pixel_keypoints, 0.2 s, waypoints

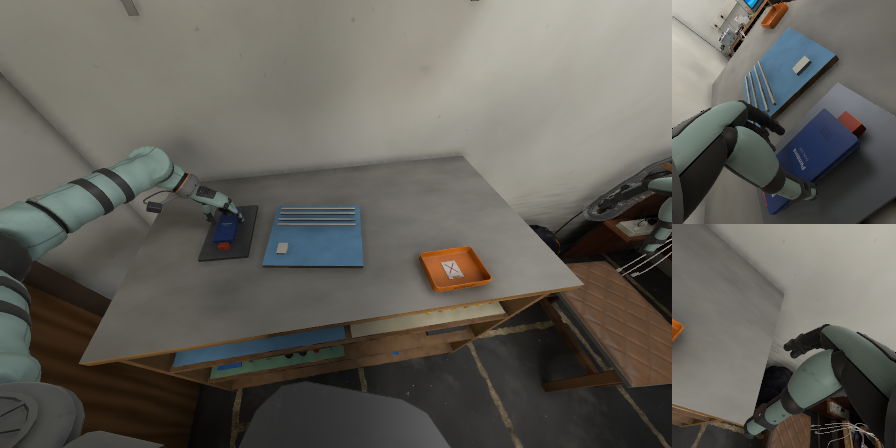R 488 0 376, 2 66 75, 15 -75 65, 81, tips 13 -10 103, 18 89 104, 3 90 105. L -306 -10 630, 2 66 75, -100 8 -4, 45, tips 12 0 105, 12 -79 105, 5 -36 62. Base. Head 8 41. Camera 510, -2 -66 -75

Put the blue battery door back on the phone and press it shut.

R868407500 L380442496387493496408491496t500501500i500501500m500500500 B500500500
